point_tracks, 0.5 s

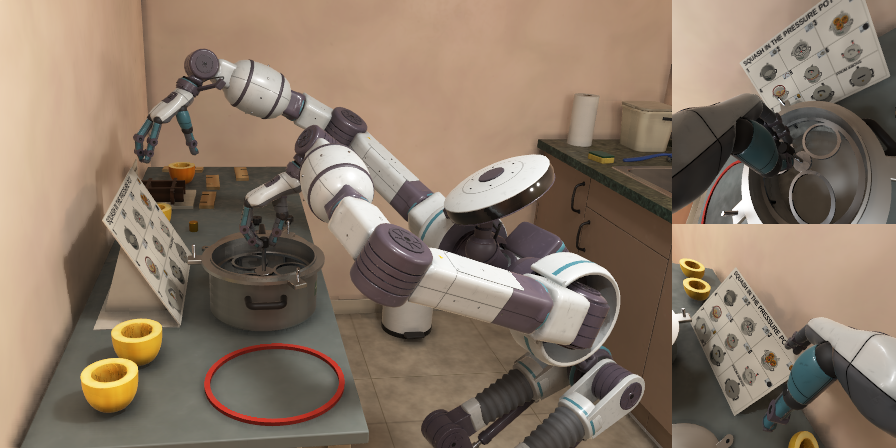R -444 -191 1789, -3 94 34, -76 20 -62, 119, tips 21 -14 152, 30 130 154, 6 130 155. L -169 35 1578, -5 94 33, 96 -5 28, 14, tips 22 -40 153, 34 -75 155, 9 -73 154. Base. Camera 762, 4 -94 -34
0: (166.6, 107.0, 1.748)
1: (192.2, 148.4, 1.831)
2: (144.7, 155.2, 1.746)
3: (0.021, -0.014, 0.152)
4: (0.030, 0.130, 0.154)
5: (0.006, 0.130, 0.155)
10: (264.4, 189.0, 1.538)
11: (270.7, 237.4, 1.583)
12: (256.4, 238.2, 1.573)
13: (0.022, -0.040, 0.153)
14: (0.034, -0.075, 0.155)
15: (0.009, -0.073, 0.154)
base: (0.000, 0.000, 0.000)

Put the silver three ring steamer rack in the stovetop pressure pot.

0: (166.7, 106.8, 1.748)
1: (192.3, 148.2, 1.832)
2: (144.8, 155.1, 1.746)
3: (0.021, -0.013, 0.152)
10: (264.6, 211.6, 1.558)
11: (267.9, 258.9, 1.601)
12: (259.6, 259.4, 1.595)
13: (0.024, -0.053, 0.150)
14: (0.033, -0.067, 0.153)
15: (0.009, -0.068, 0.152)
